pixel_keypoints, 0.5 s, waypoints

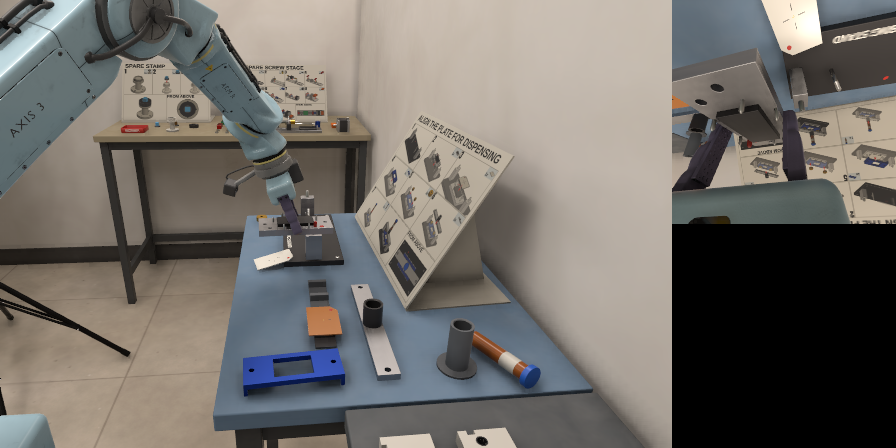R -81 -19 870, 32 85 41, -16 -38 91, 57. Camera 436, 2 -92 -39

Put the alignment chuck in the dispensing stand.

R442386550469468597443458553
